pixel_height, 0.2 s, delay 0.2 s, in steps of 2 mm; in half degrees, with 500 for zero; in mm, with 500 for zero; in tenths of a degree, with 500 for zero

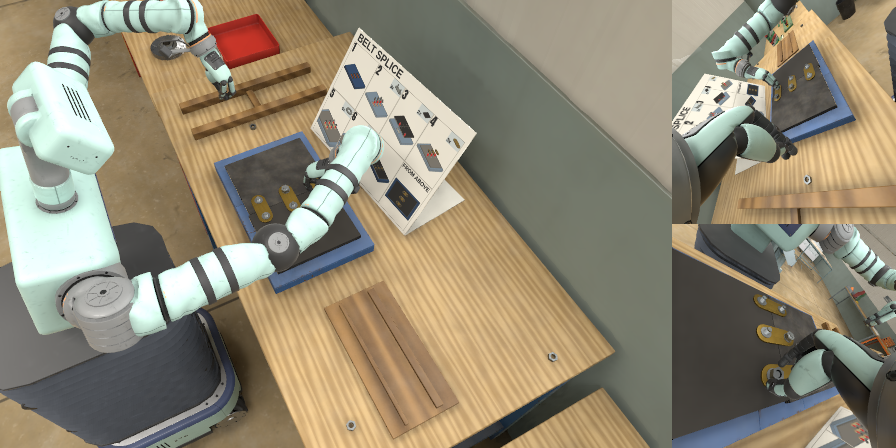R -37 975 742, 0 100 0, -96 0 28, 12, tips 13 22 105, 13 58 105, 5 37 62. L -276 884 966, -1 100 0, -78 -1 63, 0, tips 11 -47 100, 16 -33 102, 4 -37 103. Base. Camera 1887, 0 83 55, 100 0 0

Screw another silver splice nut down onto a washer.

R318190456500500500493t500504500i501492500m500500500 L223096502t503497498i500502499m500500499 B500500500
